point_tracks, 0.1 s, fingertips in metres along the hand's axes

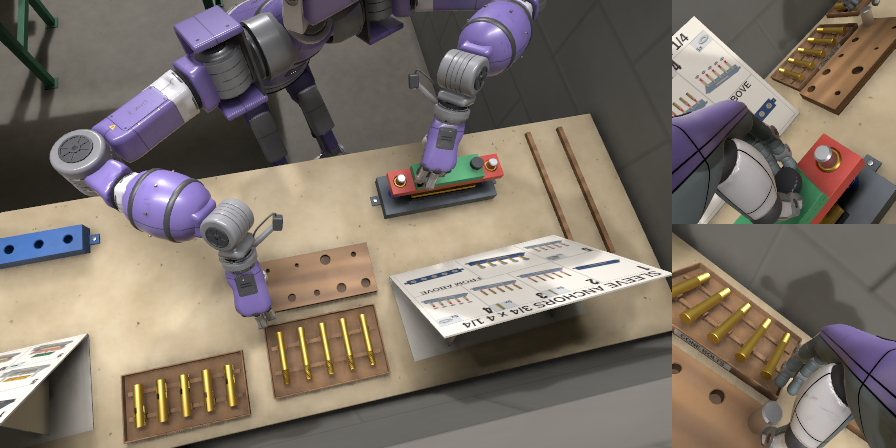R -149 155 826, -4 31 95, 24 93 -29, 41, tips 15 19 124, 24 75 125, 6 75 125, -10 40 66. L 190 -114 870, -3 30 95, 14 -94 31, 21, tips 15 -28 124, 24 -64 125, 6 -65 124, -11 -43 55. Base. Camera 920, 4 -31 -95
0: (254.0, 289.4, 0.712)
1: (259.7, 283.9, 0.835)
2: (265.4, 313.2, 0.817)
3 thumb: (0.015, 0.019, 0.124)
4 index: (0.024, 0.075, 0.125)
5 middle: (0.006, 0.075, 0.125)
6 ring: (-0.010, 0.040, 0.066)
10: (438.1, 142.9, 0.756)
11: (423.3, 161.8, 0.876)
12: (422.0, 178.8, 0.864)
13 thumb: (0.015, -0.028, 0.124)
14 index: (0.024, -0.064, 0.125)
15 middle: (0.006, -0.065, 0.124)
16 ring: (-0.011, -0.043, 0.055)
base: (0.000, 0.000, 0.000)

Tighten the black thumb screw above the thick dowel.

0: (253.9, 289.4, 0.712)
1: (259.7, 283.8, 0.834)
2: (265.4, 313.3, 0.816)
6 ring: (-0.010, 0.040, 0.065)
10: (439.0, 143.0, 0.757)
11: (425.2, 165.7, 0.875)
12: (420.6, 175.6, 0.867)
13 thumb: (0.015, -0.041, 0.120)
14 index: (0.023, -0.058, 0.124)
15 middle: (0.006, -0.059, 0.123)
